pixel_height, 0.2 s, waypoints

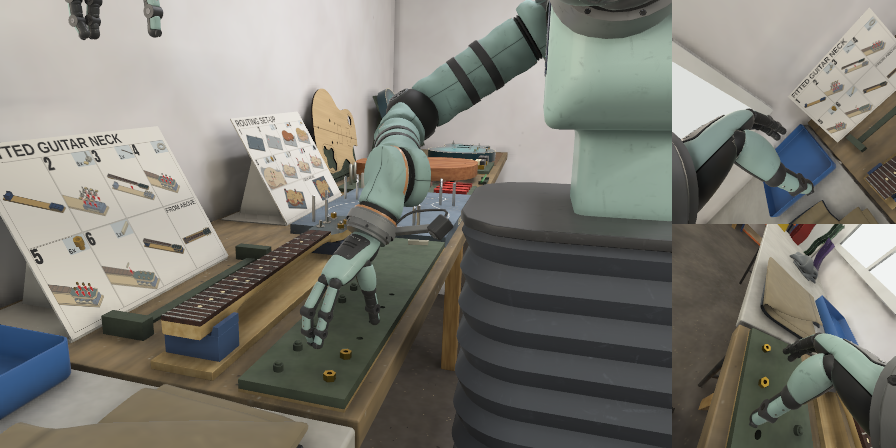R 12 289 644, 0 100 0, -76 0 -65, 81, tips 14 -9 104, 19 88 105, 5 86 106. L -227 -60 630, 0 100 0, 94 0 -34, 70, tips 12 2 105, 18 -80 105, 3 -81 105. Base. Camera 329, 0 24 97, 100 0 0

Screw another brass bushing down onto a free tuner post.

Rt499499500i500502500m500504500 Lt500500500i500500500m500500500 B500500500
